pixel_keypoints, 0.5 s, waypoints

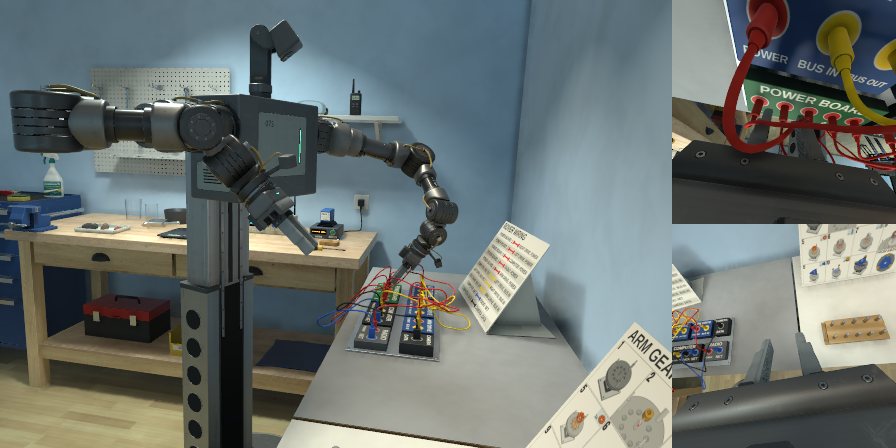R -50 39 865, 68 73 4, -10 16 -98, 32. L 203 189 1630, -58 77 25, -20 16 -97, 32. Base. Camera 513, 3 -99 -16

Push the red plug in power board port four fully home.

L589512486567555485568551486 B500500500
